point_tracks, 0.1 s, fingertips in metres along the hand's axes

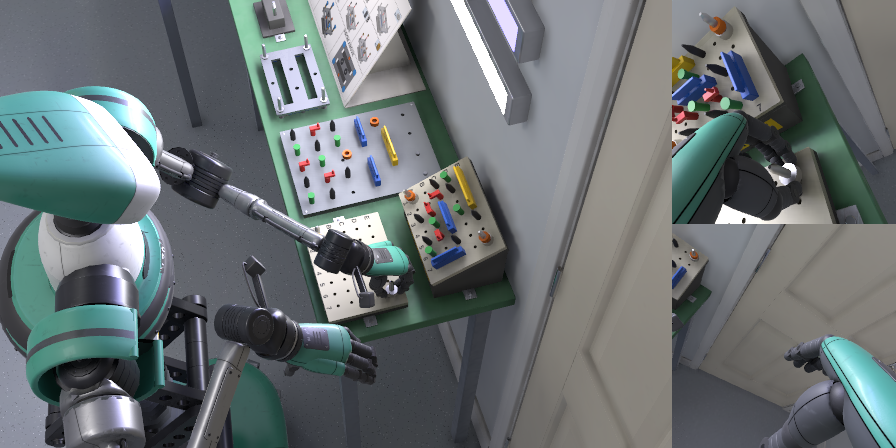R -11 211 1430, 5 54 84, 99 -14 4, 96, tips 15 -12 123, 21 106 124, 4 106 125, -13 107 122, -28 104 102. L 108 126 1856, 5 53 84, -92 36 -17, 17, tips 16 -30 124, 23 -62 125, 6 -62 125, -10 -40 62, -21 -39 56. Base. Camera 1652, -4 -54 -84
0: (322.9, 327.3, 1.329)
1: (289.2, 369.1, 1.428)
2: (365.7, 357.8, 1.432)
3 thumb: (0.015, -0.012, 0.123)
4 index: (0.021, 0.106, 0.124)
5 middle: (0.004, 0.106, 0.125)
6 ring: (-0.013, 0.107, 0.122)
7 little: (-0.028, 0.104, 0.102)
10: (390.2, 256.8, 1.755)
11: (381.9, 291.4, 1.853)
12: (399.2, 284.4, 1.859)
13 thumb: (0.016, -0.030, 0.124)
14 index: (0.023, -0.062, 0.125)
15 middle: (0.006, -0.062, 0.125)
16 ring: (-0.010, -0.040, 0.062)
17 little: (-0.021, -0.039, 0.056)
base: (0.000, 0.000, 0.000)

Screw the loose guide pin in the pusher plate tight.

0: (323.3, 327.1, 1.329)
1: (289.5, 369.0, 1.428)
2: (366.0, 357.7, 1.432)
10: (390.0, 255.8, 1.756)
11: (384.9, 287.4, 1.858)
12: (396.0, 288.3, 1.855)
13 thumb: (0.016, -0.044, 0.120)
14 index: (0.022, -0.055, 0.123)
15 middle: (0.006, -0.055, 0.122)
16 ring: (-0.010, -0.040, 0.059)
17 little: (-0.020, -0.040, 0.054)
